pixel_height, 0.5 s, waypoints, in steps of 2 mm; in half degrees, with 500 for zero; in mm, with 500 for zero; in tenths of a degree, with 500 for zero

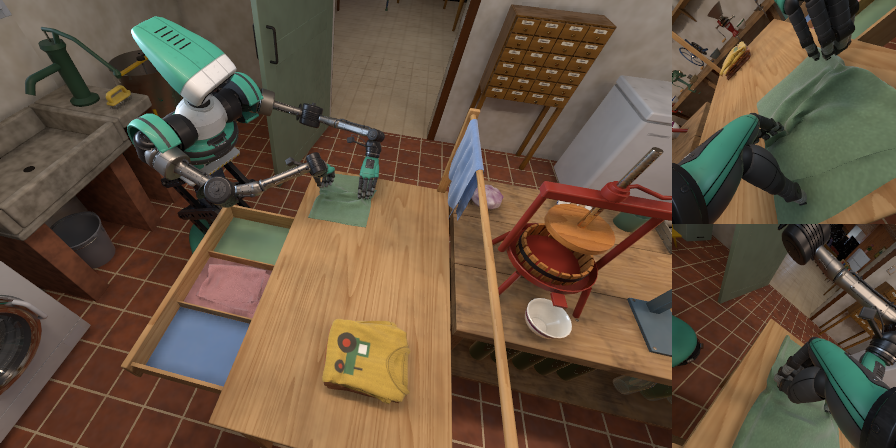R -26 868 941, 1 100 2, 22 -2 97, 0, tips 12 44 123, 21 49 125, 3 51 125, -13 51 122, -28 53 110. L 160 916 985, 0 100 -2, 22 2 98, 96, tips 15 9 124, 21 -104 125, 4 -102 125, -13 -102 121, -27 -99 105. Base. Camera 1732, 4 76 64, 100 -5 0

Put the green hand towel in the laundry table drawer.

R319184432t504513495i499492497m501496498r500500500l501500500 L362185415500500500476t500487500i500514501m500513500r500513500l500511504 B500500500
